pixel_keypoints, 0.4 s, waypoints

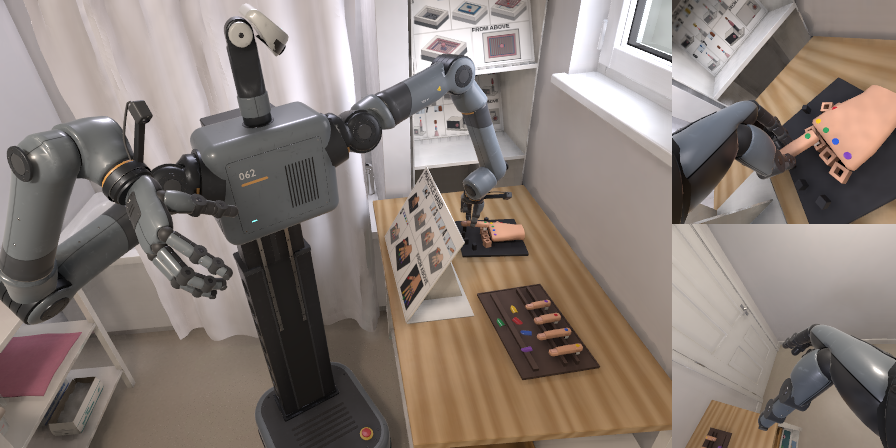R -150 24 600, 85 33 41, 5 72 -69, 96, tips 17 -13 122, 29 106 123, 6 107 125, -18 107 121. L 457 -10 1493, 5 84 53, -13 53 -83, 12, tips 16 -31 124, 25 -60 125, 6 -60 125, -13 -42 57. Base. Camera 953, -11 -82 -56

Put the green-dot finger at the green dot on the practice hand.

R296480498 L639450504635499507635494501t504471488i499518493m500514493r500499499 B500500500
